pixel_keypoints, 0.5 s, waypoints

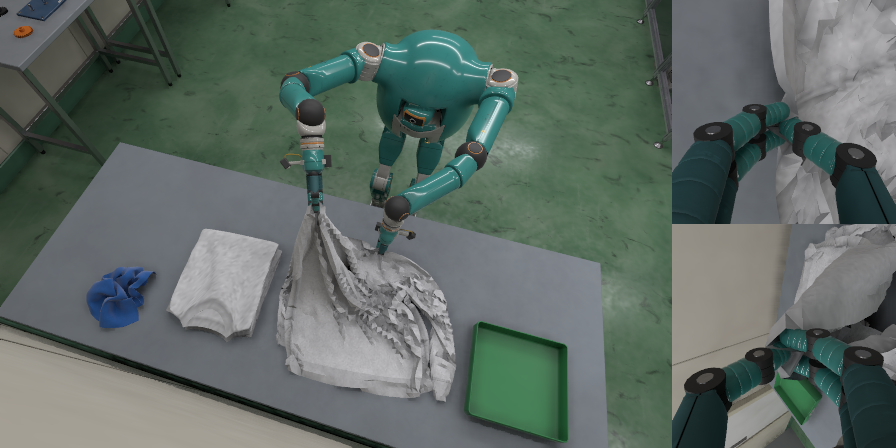R -52 -42 971, 5 98 17, -5 -17 98, 0, tips 0 -3 142, 12 5 144, -12 8 145. L 154 80 1266, -8 53 84, -29 80 -53, 0, tips 0 5 146, 12 -4 147, -12 -4 147. Base. Camera 1218, 1 -47 -88

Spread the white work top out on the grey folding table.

R476404500t500517489i500486493m500483491 L573495445560536437562526445t500473482i500521488m500523487 B500500500
